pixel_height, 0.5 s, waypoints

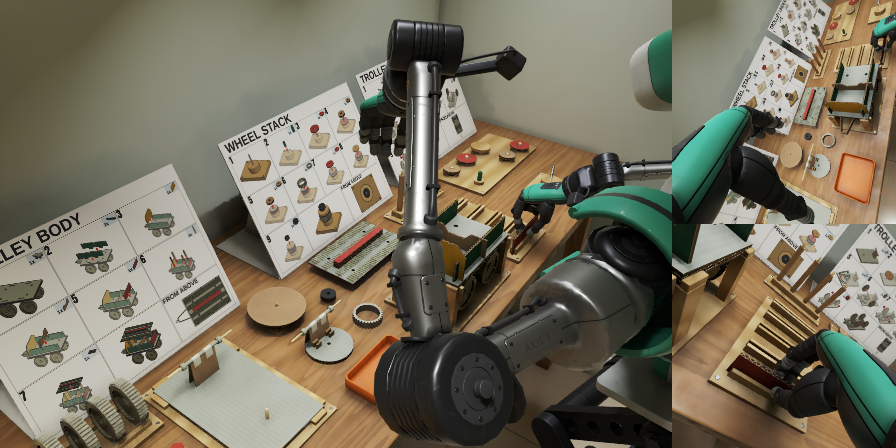R 423 779 1157, -11 99 8, -79 -14 60, 4, tips 15 37 125, 24 56 126, 6 57 125, -10 40 66, -21 39 60. L 91 399 732, 0 100 0, 13 0 -99, 96, tips 15 12 123, 21 -106 124, 4 -106 125, -13 -107 122, -28 -104 102. Base. Camera 812, 0 55 83, 100 -1 0

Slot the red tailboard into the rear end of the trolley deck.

R527220054500500500496t501508498i499496499m500496499r500500497l500500497 B500500499
